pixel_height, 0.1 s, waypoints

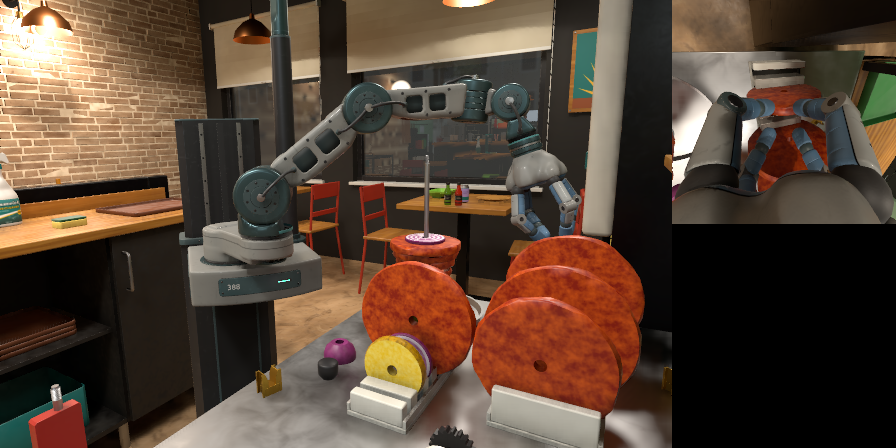R 417 186 850, 29 94 -19, 17 -24 -95, 41, tips 0 -30 157, 30 0 157, 0 30 157, -30 0 157. Base. Camera 382, 0 19 98, 100 3 0

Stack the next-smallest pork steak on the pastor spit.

R555238180500500500501t500499501r500500500 B500500500
